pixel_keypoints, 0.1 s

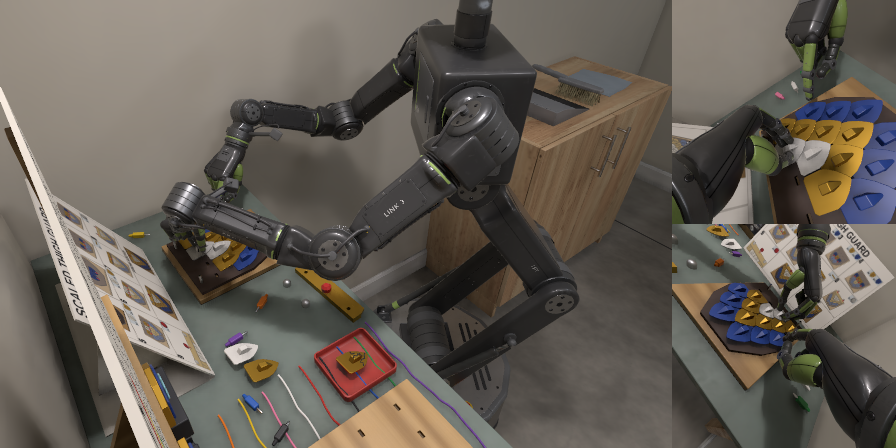R -265 -58 1200, -4 83 55, -49 47 -73, 0, tips 33 78 94, 29 110 121, 5 40 64, -10 37 59, -22 38 55. L -309 44 1083, 11 72 69, 61 49 -62, 9, tips 13 -34 124, 24 -57 126, 7 -59 125, -10 -43 56, -22 -42 50. Base. Camera 753, -2 -78 -63

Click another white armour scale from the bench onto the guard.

R390399500t500500500i500499500m500500500r500500500l500500500 L345458484367525482359512489t501506500i500491500m500494500r500502504l500502504 B500500500
